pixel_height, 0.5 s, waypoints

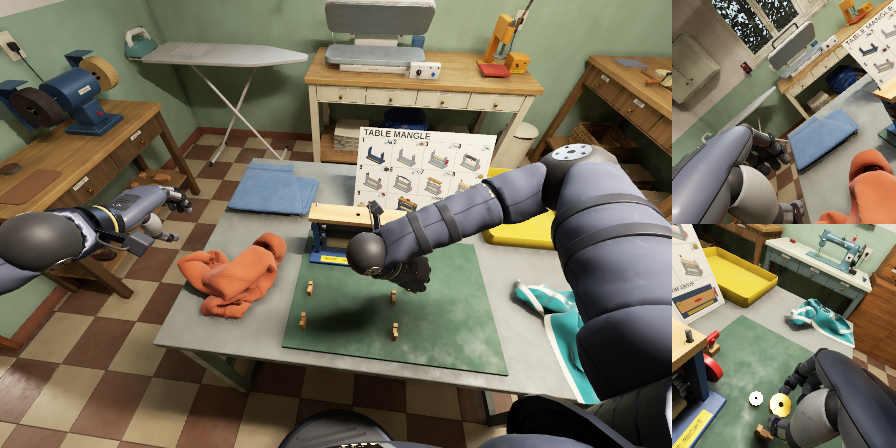R 161 560 330, 1 95 30, 100 0 -4, 12, tips 15 28 124, 15 67 125, 7 44 67, -10 42 59, -21 41 54. L -318 406 357, 5 94 34, -15 35 -93, 44, tips 15 -17 125, 21 -77 126, 4 -76 125, -12 -77 122, -27 -79 109. Base. Camera 708, 0 76 66, 100 0 0

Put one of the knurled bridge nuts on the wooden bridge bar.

R363237189501491501488t501506499i501494499m500500500r500499500l500500499 L178221302500500500500t500500500i500500500m500500500r500499500l500500500 B500500500
